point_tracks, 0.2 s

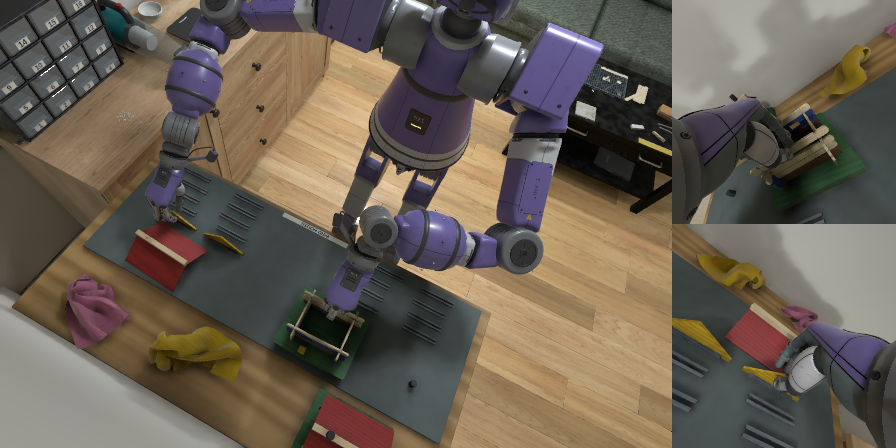R -413 -30 998, -14 52 84, -44 73 -52, 14, tips 15 32 124, 24 62 126, 6 61 126, -10 40 66. L -6 179 865, -16 54 82, 42 -72 55, 0, tips 15 -39 124, 24 -53 125, 6 -53 125, -10 -42 56. Base. Camera 970, 11 -46 -88
0: (162.5, 182.9, 0.897)
1: (177.8, 206.5, 1.007)
2: (169.2, 216.0, 0.989)
3: (0.015, 0.032, 0.124)
4: (0.024, 0.062, 0.126)
5: (0.006, 0.061, 0.126)
6: (-0.010, 0.040, 0.066)
10: (341.6, 281.0, 0.766)
11: (334.2, 300.1, 0.871)
12: (330.4, 307.6, 0.860)
13: (0.015, -0.039, 0.124)
14: (0.024, -0.053, 0.125)
15: (0.006, -0.053, 0.125)
16: (-0.010, -0.042, 0.056)
base: (0.000, 0.000, 0.000)

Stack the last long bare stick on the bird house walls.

3: (0.015, 0.033, 0.124)
4: (0.024, 0.061, 0.126)
6: (-0.010, 0.040, 0.065)
10: (341.2, 281.8, 0.771)
11: (334.0, 300.7, 0.875)
12: (330.2, 308.2, 0.864)
13: (0.016, -0.049, 0.120)
14: (0.022, -0.048, 0.123)
15: (0.006, -0.047, 0.122)
